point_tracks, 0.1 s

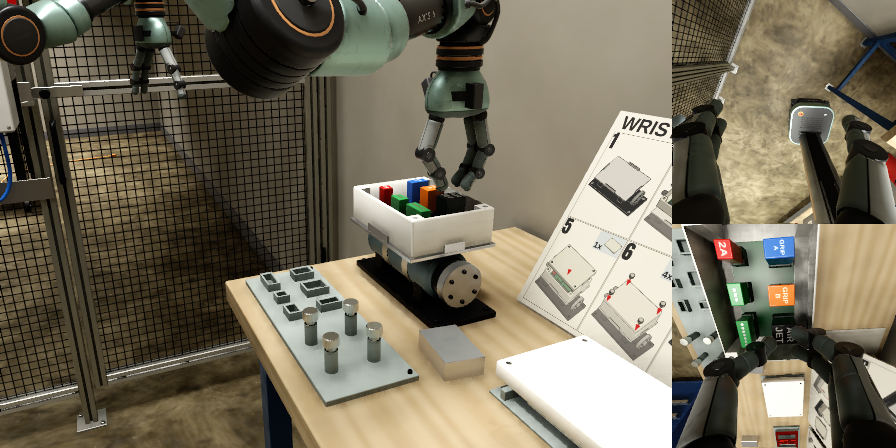R 162 -63 782, 2 94 35, 92 -15 37, 15, tips 0 -17 146, 12 15 146, -12 15 146. L -382 -291 1221, 1 94 34, 80 20 -57, 126, tips 0 75 145, 12 -74 147, -12 -74 147. Base. Camera 384, -1 -94 -34
0: (456.6, 89.1, 0.740)
1: (440.7, 178.9, 0.775)
2: (462.0, 175.8, 0.788)
3: (0.000, -0.017, 0.146)
4: (0.012, 0.015, 0.146)
5: (-0.012, 0.015, 0.146)
10: (151.7, 30.2, 1.180)
11: (180.2, 90.9, 1.179)
12: (138.6, 86.7, 1.263)
13: (0.000, 0.075, 0.145)
14: (0.012, -0.074, 0.147)
15: (-0.012, -0.074, 0.147)
base: (0.000, 0.000, 0.000)

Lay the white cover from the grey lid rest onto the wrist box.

0: (455.1, 91.5, 0.742)
1: (442.4, 180.6, 0.779)
2: (457.6, 178.4, 0.788)
3: (0.000, -0.011, 0.146)
4: (0.012, 0.011, 0.146)
5: (-0.012, 0.010, 0.146)
10: (151.8, 30.1, 1.180)
11: (180.2, 90.8, 1.179)
12: (138.6, 86.7, 1.263)
